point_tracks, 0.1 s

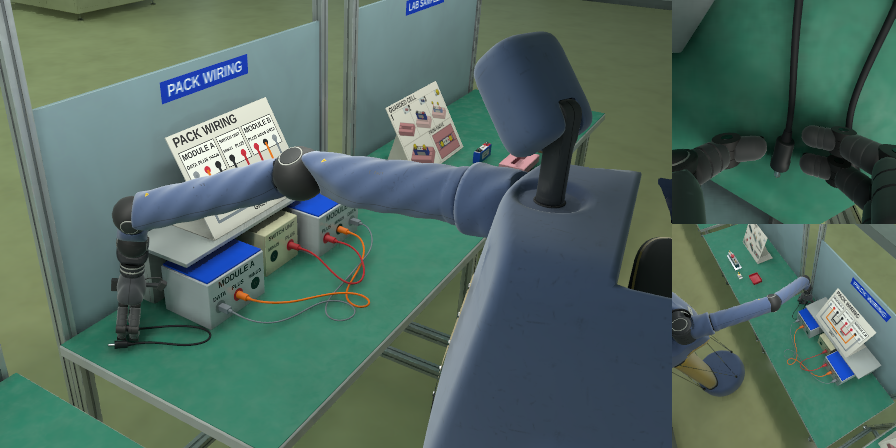R -535 276 1853, -15 88 45, 12 47 -87, 33, tips 0 -29 159, 15 27 160, -15 27 160. Base. Camera 1124, 1 -88 -47
0: (130.7, 290.3, 1.798)
1: (131.2, 322.8, 1.876)
2: (128.4, 335.0, 1.830)
3: (0.000, -0.029, 0.159)
4: (0.015, 0.027, 0.160)
5: (-0.015, 0.027, 0.160)
base: (0.000, 0.000, 0.000)

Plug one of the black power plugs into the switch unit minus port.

0: (130.6, 291.0, 1.799)
1: (130.9, 323.9, 1.874)
2: (128.4, 335.0, 1.833)
3: (0.000, -0.023, 0.159)
4: (0.015, 0.023, 0.160)
5: (-0.015, 0.023, 0.160)
